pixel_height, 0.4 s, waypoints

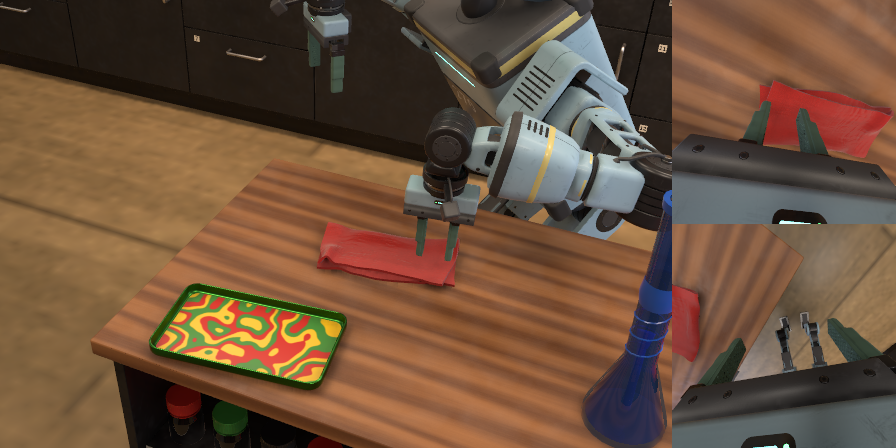R -13 686 1473, 0 100 0, -35 0 94, 110. L 169 830 1115, -4 100 0, -97 -4 23, 36. Camera 891, 1 57 82, 100 -1 0

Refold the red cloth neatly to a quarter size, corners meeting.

R324071205 L443253056501500501500
